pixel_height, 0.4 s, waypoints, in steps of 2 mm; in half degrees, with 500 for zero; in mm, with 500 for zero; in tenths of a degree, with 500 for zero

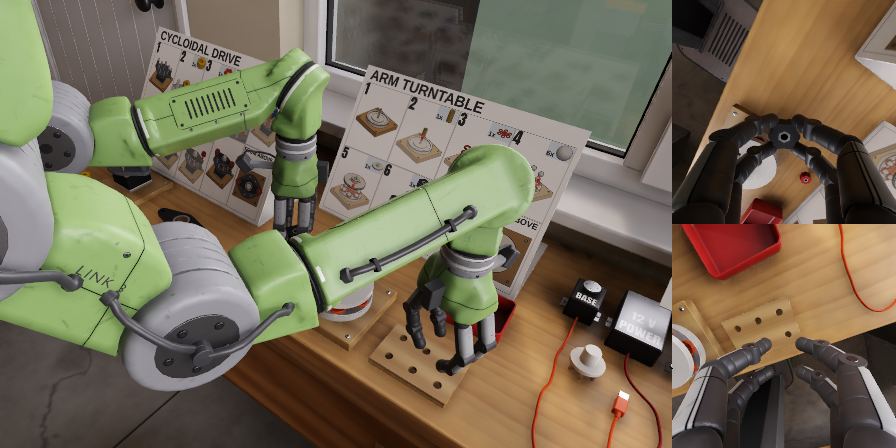R 161 514 408, 0 100 1, 55 0 -83, 26, tips 19 -21 147, 18 21 147, -18 21 146, -18 -21 147. L -43 515 637, 0 100 0, 11 0 99, 14, tips 18 16 146, 18 -14 147, -18 -15 147, -18 16 146. Base. Camera 1389, 3 62 79, 100 -4 0

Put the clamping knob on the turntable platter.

R441344438t500500500i500500500m500500499r500500500 L302230441500464500486t500497498i500507497m500506498r500494498
